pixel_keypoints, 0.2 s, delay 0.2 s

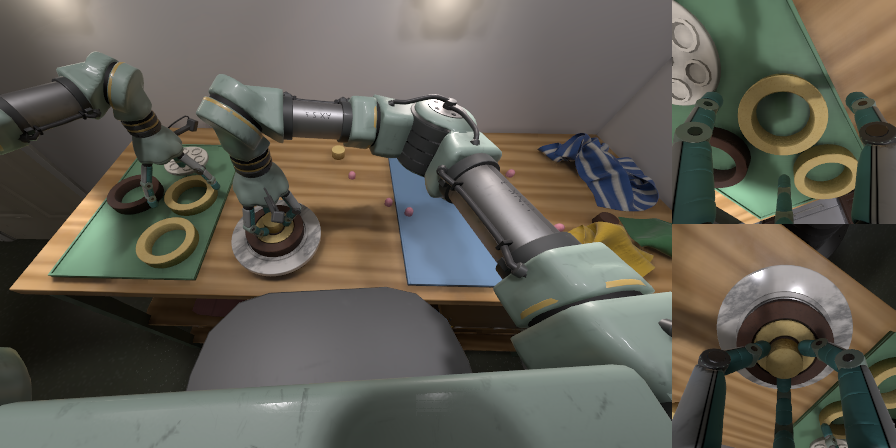R -133 -7 518, 0 58 81, -100 -2 1, 37, tips 0 -26 146, 23 13 147, -24 14 147. L -384 -104 618, 0 59 81, 100 8 -5, 142, tips 0 82 146, 71 -41 147, -71 -40 147. Base. Camera 510, 0 -58 -81

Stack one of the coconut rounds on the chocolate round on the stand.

R423417453457485461418483462t500485500i512507500m487507500 L319376499377445492319430508t500500500i500501500m500500500
